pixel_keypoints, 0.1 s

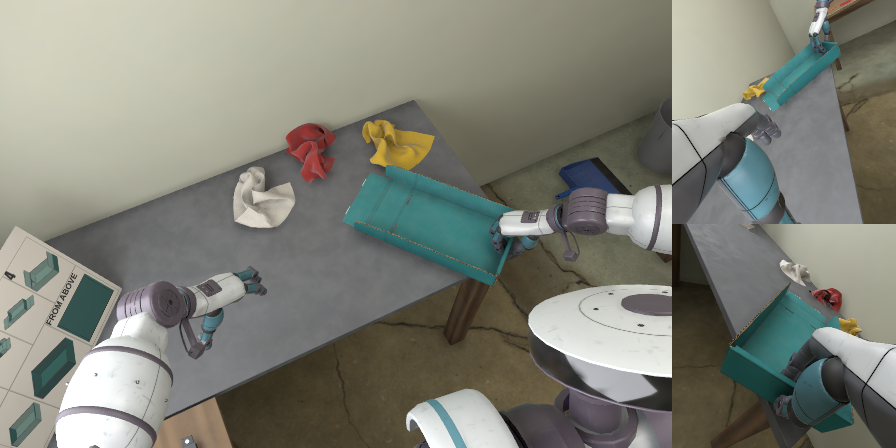R 437 62 1382, 4 51 86, -89 -37 26, 4, tips 21 49 152, 30 73 154, 6 73 155. L -215 192 1148, 4 52 85, -63 68 -38, 119, tips 22 20 148, 30 -137 150, 6 -137 151. Base. Camera 2007, -4 -52 -85

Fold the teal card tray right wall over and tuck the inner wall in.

R680514490672551491666546491t503521492i499487495m500494498 L385599500t500501500i500500500m500500500 B500500500
